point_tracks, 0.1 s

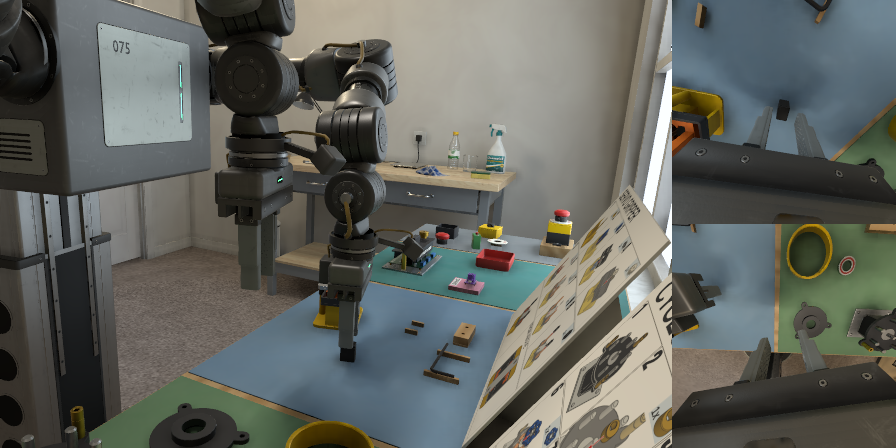R -88 54 553, -4 97 23, -20 22 -96, 40. L 19 161 716, -4 97 22, -20 21 -96, 32. Base. Camera 361, 4 -97 -23
0: (257.7, 165.0, 0.525)
1: (266.4, 262.7, 0.581)
2: (248.2, 278.9, 0.524)
10: (351.7, 254.0, 0.689)
11: (344.5, 339.8, 0.691)
12: (350.7, 324.7, 0.741)
base: (0.000, 0.000, 0.000)

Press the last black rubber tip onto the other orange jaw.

0: (257.7, 165.1, 0.525)
1: (266.5, 262.7, 0.581)
2: (248.1, 279.1, 0.524)
10: (351.7, 254.8, 0.689)
11: (344.5, 340.6, 0.691)
12: (350.7, 325.5, 0.741)
